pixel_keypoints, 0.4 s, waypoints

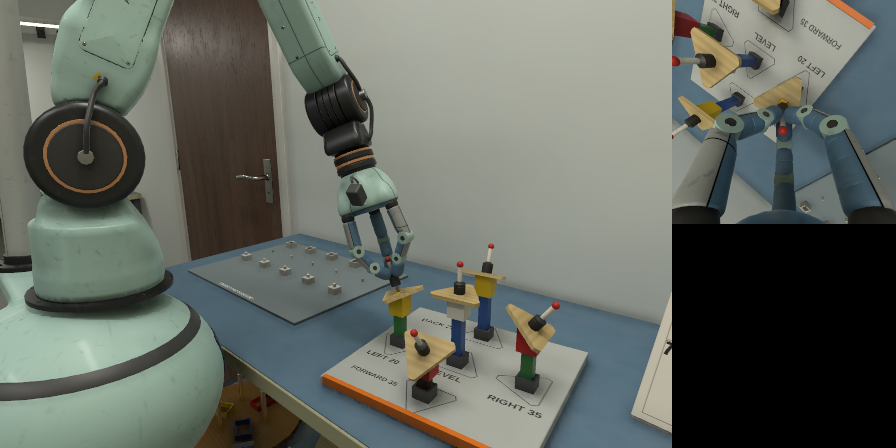R 79 65 645, 31 95 0, -71 23 67, 2, tips 0 -11 146, 7 4 146, -7 4 147. Base. Camera 348, -4 -97 -23

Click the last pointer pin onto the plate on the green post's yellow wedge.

R529455497558569501550571496t500503499i496498498m504498498
